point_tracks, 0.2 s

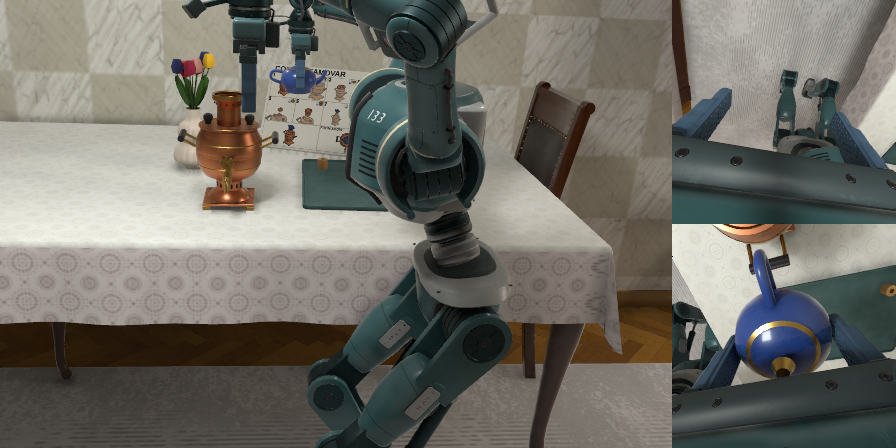R -95 -376 1884, -5 93 36, -8 -37 93, 93. L -135 -200 1128, -5 93 37, -10 -37 92, 110. Base. Camera 1466, 5 -93 -37
0: (299.7, 31.9, 1.840)
1: (299.3, 83.1, 1.831)
2: (297.7, 75.2, 1.936)
10: (248.7, 15.6, 1.084)
11: (249.0, 86.9, 1.188)
12: (247.8, 104.1, 1.068)
base: (0.000, 0.000, 0.000)

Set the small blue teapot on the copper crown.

0: (289.2, 24.3, 1.829)
1: (288.3, 75.7, 1.823)
2: (287.1, 68.3, 1.923)
10: (248.7, 15.4, 1.084)
11: (249.0, 86.7, 1.188)
12: (247.8, 103.9, 1.068)
